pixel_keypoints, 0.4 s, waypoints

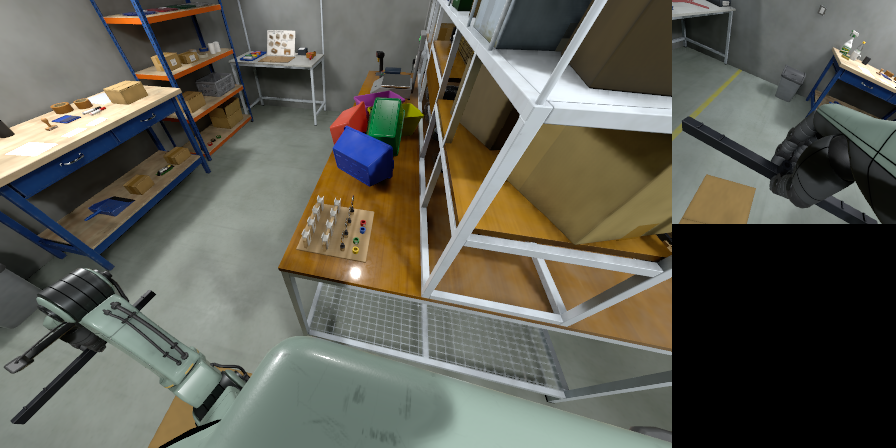R -567 280 541, -6 80 59, -93 -27 27, 6, tips 20 43 149, 31 69 150, 8 68 150, -14 52 67. Base. Head -75 48. Camera 728, -1 -67 -74

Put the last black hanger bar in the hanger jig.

R227633499262679501257674497t502519494i498490496m499491496r500500500 B443500508
